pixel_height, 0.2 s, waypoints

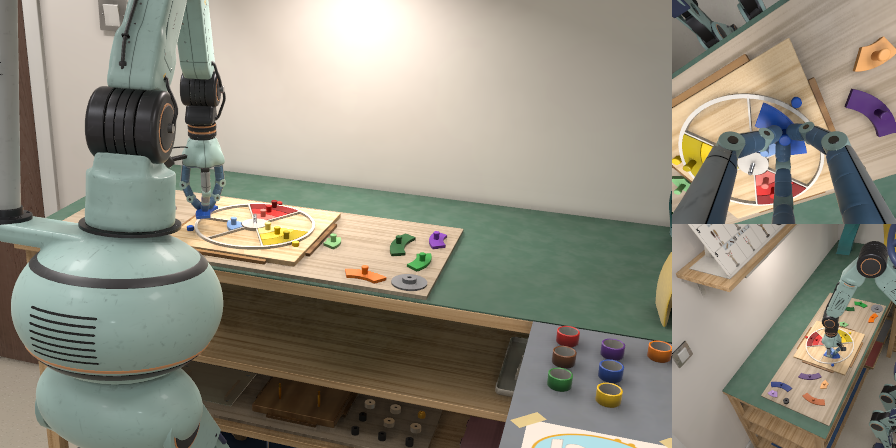R -270 654 1785, 0 100 0, -24 0 97, 7, tips 0 -11 146, 11 5 146, -10 5 146. Base. Camera 734, 1 36 93, 100 -2 0

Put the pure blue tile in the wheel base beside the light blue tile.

R213203078501470499493t500509495i486494492m513494492
